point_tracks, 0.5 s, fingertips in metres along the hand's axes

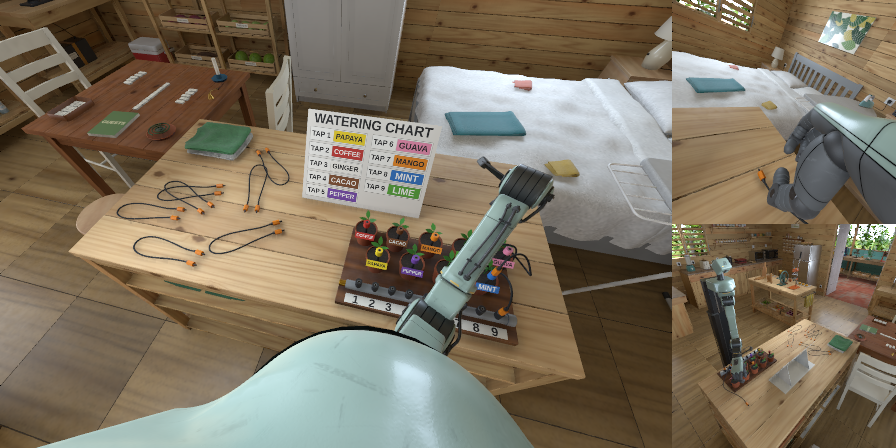R 474 -70 752, 6 32 94, 88 -46 11, 13, tips 22 33 128, 23 79 131, 8 53 89, -13 48 80. Base. Camera 1548, 0 -61 -79
0: (532.0, 177.2, 0.639)
1: (499.9, 200.8, 0.750)
2: (509.6, 195.4, 0.754)
3 thumb: (0.022, 0.033, 0.128)
4 index: (0.023, 0.079, 0.131)
5 middle: (0.008, 0.053, 0.089)
6 ring: (-0.013, 0.048, 0.080)
base: (0.000, 0.000, 0.000)

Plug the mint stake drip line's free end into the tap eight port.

0: (531.5, 182.7, 0.682)
1: (499.9, 202.9, 0.795)
2: (510.7, 200.5, 0.796)
5 middle: (0.007, 0.053, 0.089)
